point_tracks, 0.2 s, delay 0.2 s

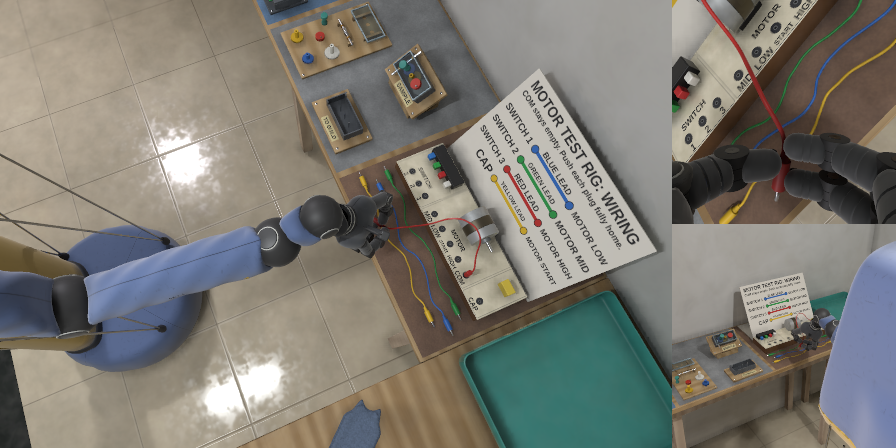R 105 3 1046, 50 6 87, -39 91 16, 1, tips 0 -14 158, 15 9 159, -15 11 160. Base. Camera 1081, 0 -29 -96
0: (357.2, 221.1, 0.942)
1: (383.2, 220.2, 1.044)
2: (379.4, 228.8, 1.048)
3: (0.000, -0.014, 0.158)
4: (0.015, 0.009, 0.159)
5: (-0.015, 0.011, 0.160)
base: (0.000, 0.000, 0.000)

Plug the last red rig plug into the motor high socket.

0: (373.9, 244.4, 0.955)
1: (417.3, 235.1, 1.018)
2: (417.7, 244.1, 1.019)
3: (0.000, -0.001, 0.149)
4: (0.015, -0.002, 0.153)
5: (-0.015, -0.001, 0.153)
